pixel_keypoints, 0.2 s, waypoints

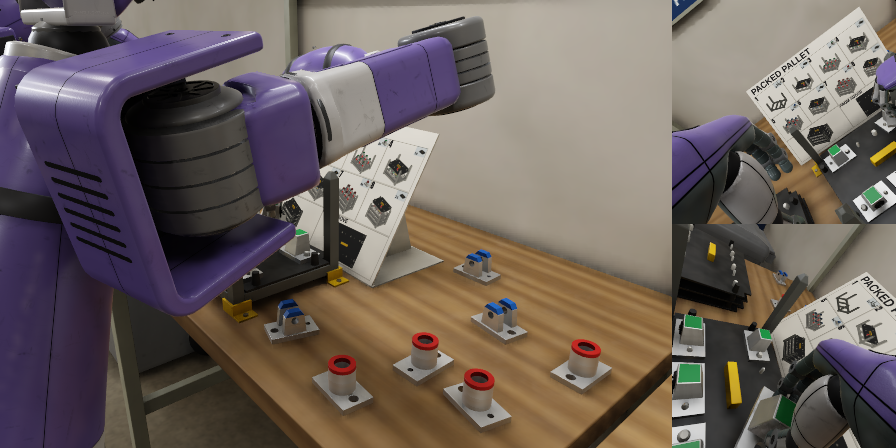R -114 -27 933, 0 93 36, -2 -36 93, 26, tips 15 26 124, 24 67 126, 7 67 125, -11 44 55. L -351 -228 990, 0 93 36, -81 21 -56, 46, tips 15 -16 124, 24 -77 125, 6 -77 126, -10 -40 66. Base. Camera 451, 0 -93 -36

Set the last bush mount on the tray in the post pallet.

R433366530436467537435459521t502521494i498488497m499489496r500499500 L307220500296322498333318502t500501500r500500500 B500500500
